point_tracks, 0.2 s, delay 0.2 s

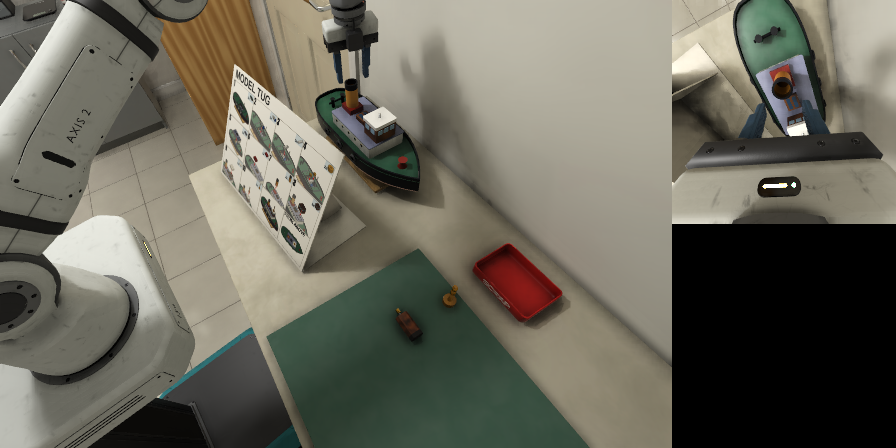R 39 -354 786, 10 56 82, 97 -25 6, 52. Base. Camera 675, -10 -56 -82
0: (348.4, 18.8, 0.687)
1: (337.0, 76.5, 0.784)
2: (366.3, 69.6, 0.788)
base: (0.000, 0.000, 0.000)

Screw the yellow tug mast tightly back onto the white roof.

0: (366.0, 37.8, 0.632)
1: (354.8, 99.1, 0.724)
2: (379.4, 87.8, 0.738)
